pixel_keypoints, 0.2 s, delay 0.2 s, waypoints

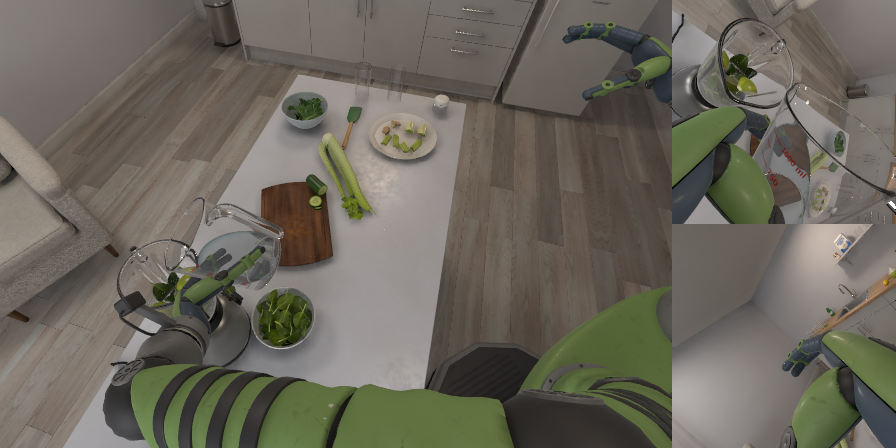R 412 -270 583, -99 -3 16, 9 -91 40, 118, tips 15 -28 141, 23 110 144, 6 110 144. L -158 53 576, 53 -60 60, 65 -17 -74, 102, tips 13 9 145, 24 -107 143, 6 -108 143. Camera 956, -1 -57 -82

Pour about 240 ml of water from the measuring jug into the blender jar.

R824254500751306500735217500 L347628497419540508390551489t503475501i499522502m500512500
